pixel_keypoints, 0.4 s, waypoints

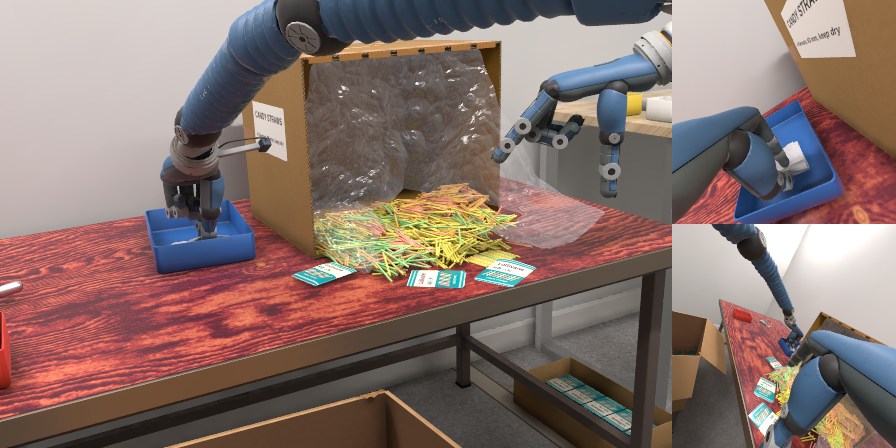R 367 -94 1165, -27 92 28, -93 -32 16, 111, tips 27 -18 196, 27 167 197, 10 70 119, -19 65 106. L -273 24 1441, 0 91 41, 42 37 -83, 3, tips 27 -53 198, 29 -94 202, 11 -70 110, -19 -67 97. Camera 473, -6 -96 -29

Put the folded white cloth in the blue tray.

R742312500t500501500i500500500m500500500r500500499 L363431504371519495364504512t500519500i498480498m500500509r500502510
